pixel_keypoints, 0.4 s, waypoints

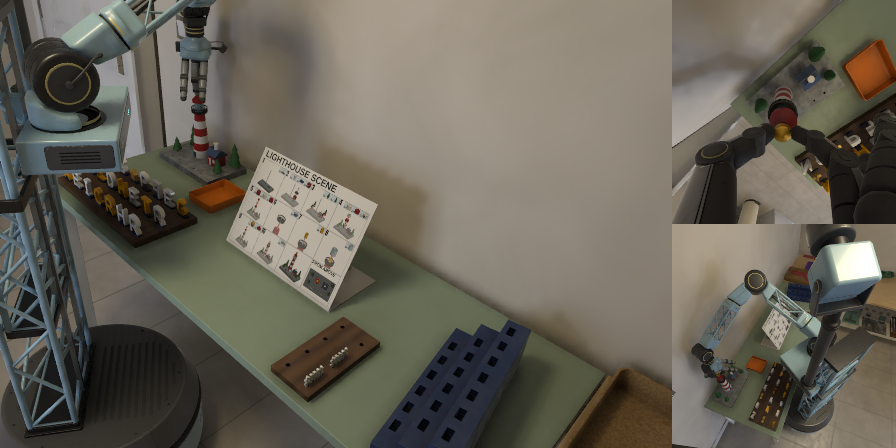R -476 -470 1909, -8 84 54, 7 54 -84, 19, tips 0 -24 176, 30 117 163, 0 18 178, -30 116 164. Base. Camera 951, 8 -84 -54

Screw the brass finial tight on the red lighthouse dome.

R359243500364294496358296504t500510497i500488508m500488495r500488508 B500500500
